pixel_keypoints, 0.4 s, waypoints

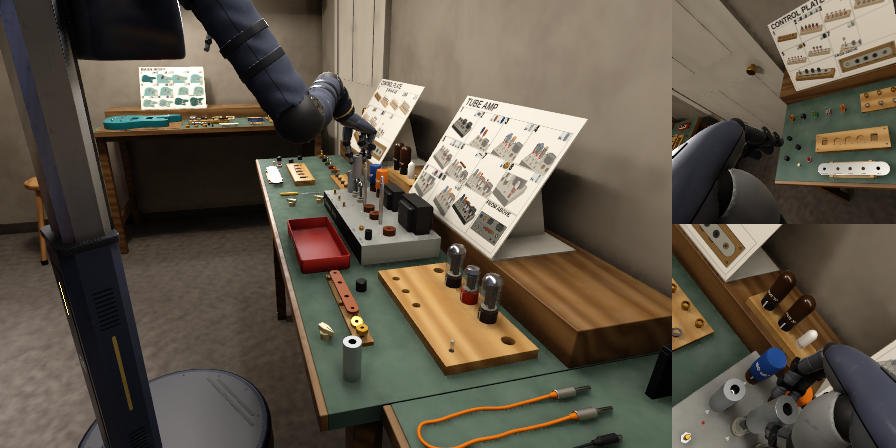R 59 -184 1184, 0 92 38, 83 -21 51, 20, tips 14 30 124, 23 64 125, 6 65 125, -10 43 56, -22 41 51. L -354 -556 1334, 0 92 38, -72 27 -64, 96, tips 15 12 123, 21 -106 124, 4 -106 125, -13 -107 122, -28 -104 102. Base. Camera 450, 0 -92 -38

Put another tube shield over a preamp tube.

R521350508516414511523413504t501518494i499491497m500490496r499500500l501499501 L384173500 B500500500
